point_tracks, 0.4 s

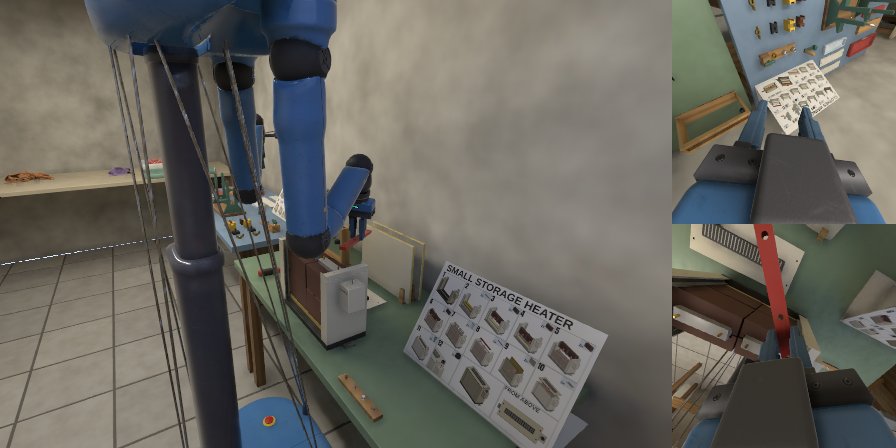R 68 34 1118, 1 89 46, 93 17 -34, 19. L -329 -275 1552, -5 52 85, -18 -85 50, 46. Base. Camera 708, 0 -95 -32
0: (357.5, 198.8, 1.063)
1: (350.8, 232.7, 1.125)
2: (362.5, 234.8, 1.112)
10: (256.3, 140.9, 1.450)
11: (259.6, 154.8, 1.569)
12: (260.7, 166.2, 1.535)
base: (0.000, 0.000, 0.000)

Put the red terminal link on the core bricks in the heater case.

0: (343.4, 204.2, 1.082)
1: (337.1, 237.1, 1.141)
2: (343.4, 237.1, 1.144)
10: (256.4, 140.9, 1.450)
11: (259.7, 154.8, 1.569)
12: (260.8, 166.2, 1.536)
